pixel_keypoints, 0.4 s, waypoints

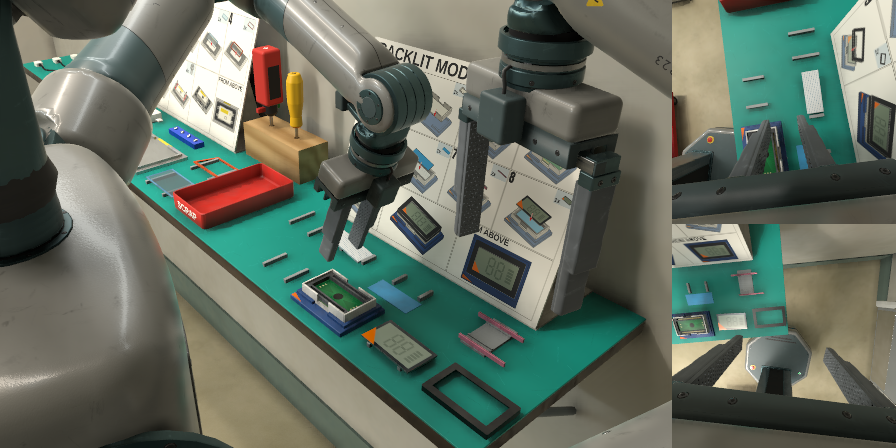R 160 29 581, 1 86 50, 43 45 -78, 128. L 9 29 917, -22 66 72, 79 -31 53, 42. Camera 550, -1 -86 -50

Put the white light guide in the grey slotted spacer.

R694362499 L525404584526484572494502576
